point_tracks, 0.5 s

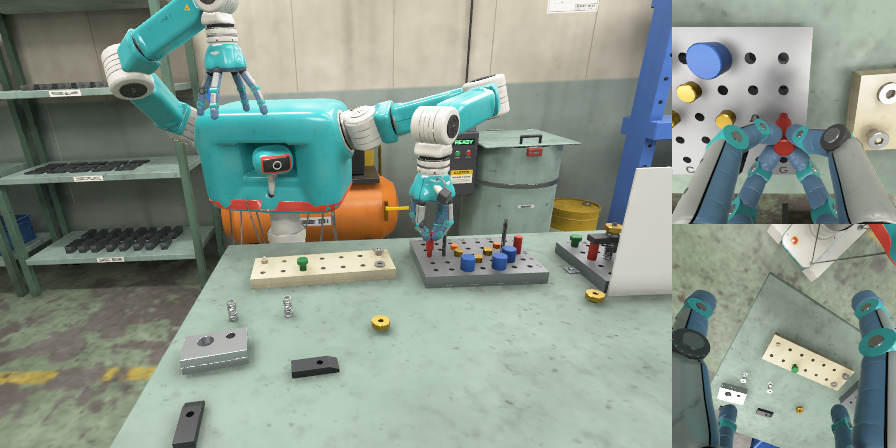R -221 -241 845, 4 93 36, 97 4 -22, 126, tips 0 -73 123, 72 0 123, 0 72 123, -72 0 123. L 190 19 806, 4 93 36, -70 29 -65, 10, tips 0 12 123, 12 0 122, 0 -12 122, -12 0 123. Base. Camera 395, -4 -93 -36
0: (222.4, 46.9, 0.801)
1: (199.5, 109.5, 0.861)
2: (262.8, 108.1, 0.829)
3: (0.000, -0.073, 0.123)
4: (0.072, 0.000, 0.123)
5: (0.000, 0.072, 0.123)
6: (-0.072, 0.000, 0.123)
10: (431.8, 174.4, 0.762)
11: (425.0, 234.7, 0.796)
12: (433.1, 230.3, 0.816)
13: (0.000, 0.012, 0.123)
14: (0.012, 0.000, 0.122)
15: (0.000, -0.012, 0.122)
16: (-0.012, 0.000, 0.123)
base: (0.000, 0.000, 0.000)

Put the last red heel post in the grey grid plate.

0: (222.4, 46.9, 0.801)
1: (199.4, 109.5, 0.861)
2: (262.8, 108.2, 0.829)
10: (431.4, 176.1, 0.765)
11: (426.0, 235.4, 0.802)
12: (431.5, 232.4, 0.815)
13: (0.000, -0.004, 0.113)
14: (-0.005, -0.001, 0.113)
15: (0.002, 0.011, 0.107)
16: (0.010, -0.001, 0.108)
